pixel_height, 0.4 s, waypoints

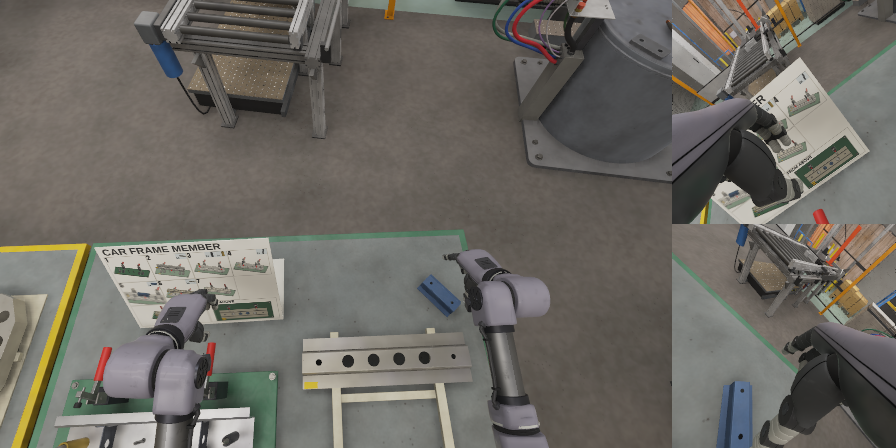R 314 797 240, 0 100 0, -21 0 98, 71, tips 15 -12 123, 26 105 125, 5 44 74, -11 40 66, -27 38 59. L -281 723 119, 0 100 0, 0 0 -100, 44, tips 15 -17 124, 23 -76 125, 5 -76 125, -11 -40 66, -27 -37 59. Base. Head 0 64. Camera 985, 0 90 44, 100 0 0

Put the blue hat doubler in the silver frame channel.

R455277174500514500477t501518501i499487501m500500500r500500500l500500500 L207319262500500500501t500500500m500500500r500500500l500500500 B500500500 E501500
